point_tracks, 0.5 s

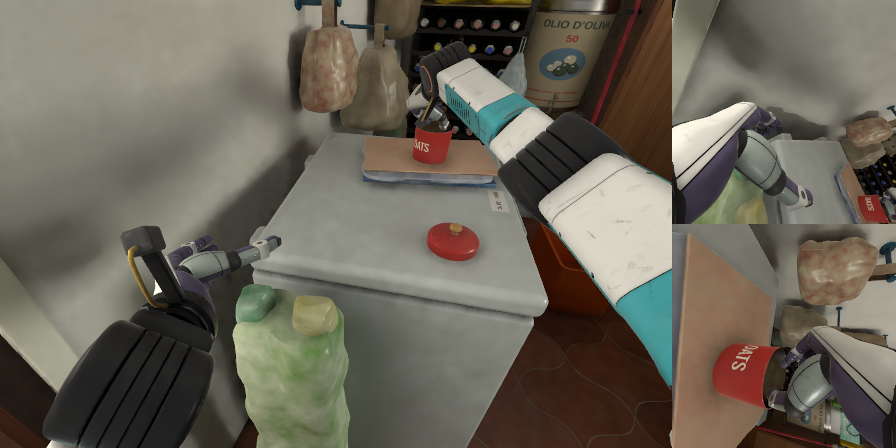R 233 -240 800, 57 36 74, -56 -49 67, 16, tips 15 21 122, 15 71 123, 7 33 70, -7 29 64, -17 30 57. L -125 25 419, 48 -37 79, 85 -4 -53, 93, tips 15 10 122, 21 -103 119, 4 -105 123, -13 -106 119, -28 -101 98. Camera 394, 0 -81 -59
0: (412.7, 89.4, 0.712)
1: (438.6, 124.5, 0.788)
2: (427.2, 120.1, 0.812)
3: (0.015, 0.021, 0.122)
4: (0.015, 0.071, 0.123)
5: (0.007, 0.033, 0.070)
6: (-0.007, 0.029, 0.064)
7: (-0.017, 0.030, 0.057)
10: (144.9, 295.7, 0.324)
11: (268.2, 243.1, 0.389)
12: (205.5, 243.5, 0.449)
13: (0.015, 0.010, 0.122)
14: (0.021, -0.103, 0.119)
15: (0.004, -0.105, 0.123)
16: (-0.013, -0.106, 0.119)
17: (-0.028, -0.101, 0.098)

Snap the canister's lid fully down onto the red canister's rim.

0: (419.5, 91.1, 0.634)
1: (445.2, 129.3, 0.716)
2: (431.8, 124.6, 0.738)
3: (0.015, 0.023, 0.122)
4: (0.015, 0.072, 0.123)
5: (0.007, 0.035, 0.082)
6: (-0.008, 0.031, 0.075)
7: (-0.018, 0.032, 0.069)
10: (145.0, 295.8, 0.323)
11: (268.3, 243.1, 0.388)
12: (205.6, 243.5, 0.449)
